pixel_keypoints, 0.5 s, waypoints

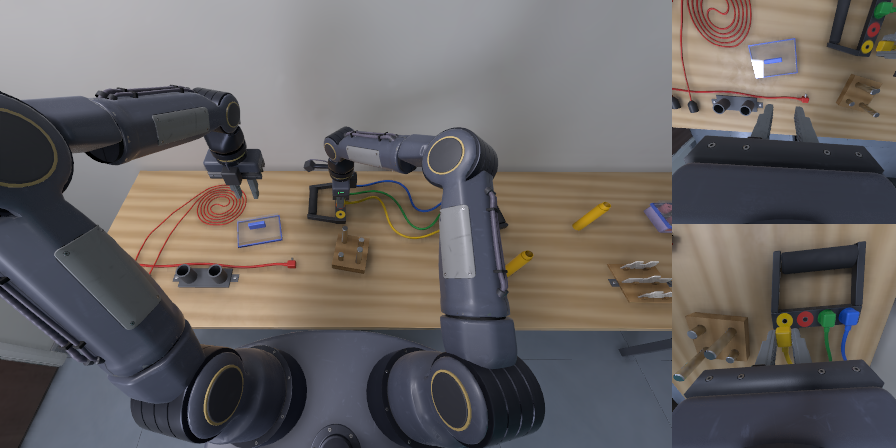R 13 -72 869, 0 55 83, 0 -83 55, 21. L -215 -76 673, -1 55 84, 100 2 0, 30. Base. Camera 785, 0 -55 -84

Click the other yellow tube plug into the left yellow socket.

R504437537503478540503470527 L396397500
